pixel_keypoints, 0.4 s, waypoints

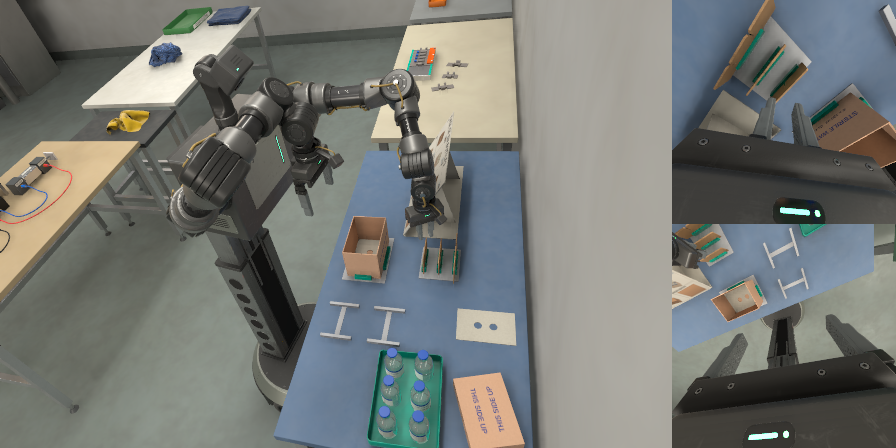R -42 -72 1131, 17 71 69, -40 69 -61, 110. L 289 33 1462, 16 71 69, -95 29 -7, 24. Base. Camera 1222, -17 -71 -69

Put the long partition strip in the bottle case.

R472398500 L616482493608523498623523488 B500500500
